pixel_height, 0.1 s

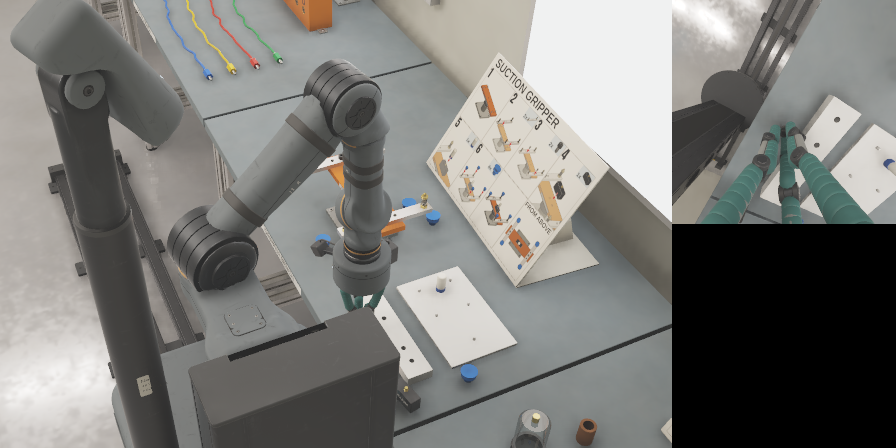R 48 1247 1079, 0 100 0, -14 0 99, 11. Base. Camera 1273, 0 67 74, 100 0 0

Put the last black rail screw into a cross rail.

R359326030500499500489
